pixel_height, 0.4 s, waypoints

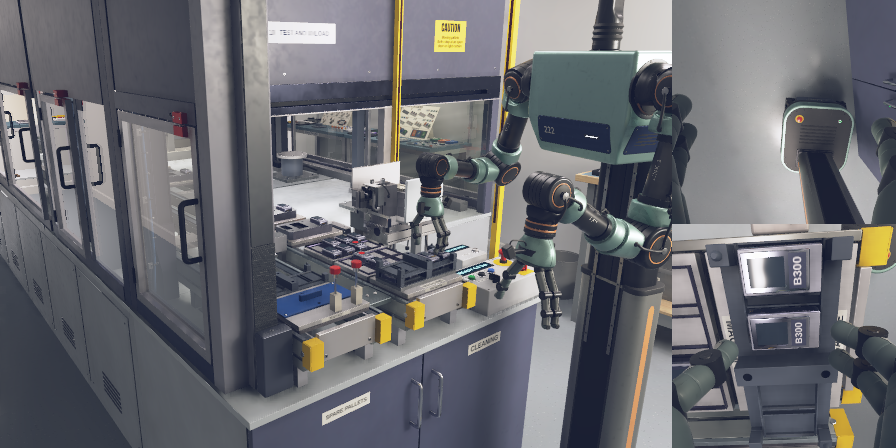R 271 543 1610, 0 100 0, 62 0 -79, 67, tips 0 -43 145, 12 41 147, -12 41 147. L 376 488 1059, -12 99 -6, -40 0 92, 126, tips 0 75 145, 12 -74 147, -12 -74 147. Base. Camera 798, 0 29 96, 100 0 0

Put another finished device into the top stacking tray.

R428243254500500500501t500500500i500500500m500500500 L524304311 B510503500
